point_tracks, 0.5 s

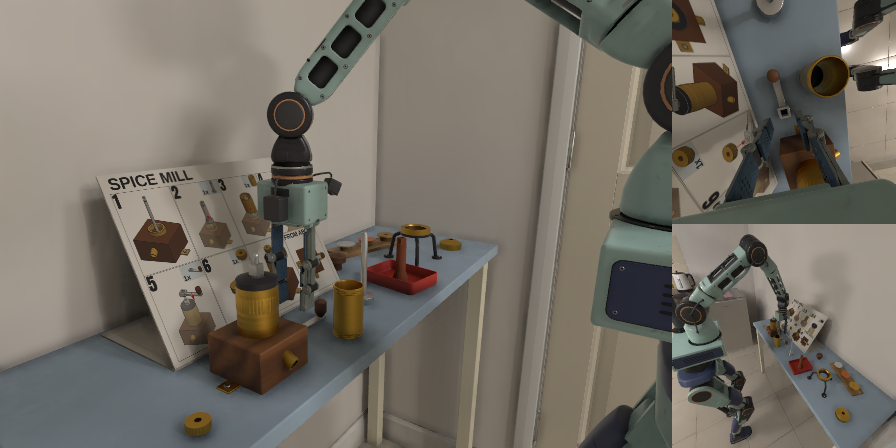R -68 111 753, -1 97 23, 84 13 -53, 40. Base. Camera 357, 1 -97 -23
0: (291.8, 219.5, 0.725)
1: (278.4, 287.9, 0.768)
2: (307.8, 295.7, 0.737)
base: (0.000, 0.000, 0.000)

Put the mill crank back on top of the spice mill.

0: (292.7, 249.6, 0.735)
1: (279.5, 315.4, 0.779)
2: (308.5, 324.3, 0.747)
